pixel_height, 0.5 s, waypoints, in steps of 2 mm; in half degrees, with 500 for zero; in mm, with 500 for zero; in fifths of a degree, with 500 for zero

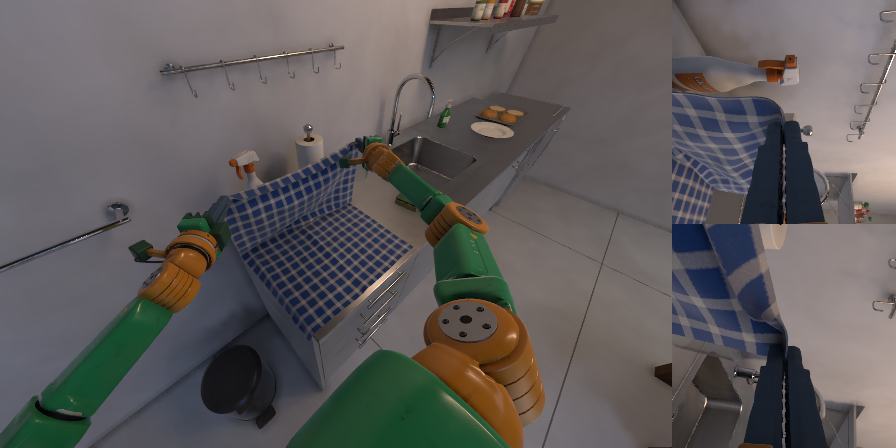R 70 310 658, -20 21 96, -2 -98 21, 2. L -244 315 378, -8 16 98, -5 -99 16, 2. Head -42 45. Camera 1504, 0 71 70, 100 0 0

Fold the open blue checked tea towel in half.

R369169561487496498501 L243236560489506502501 E501500
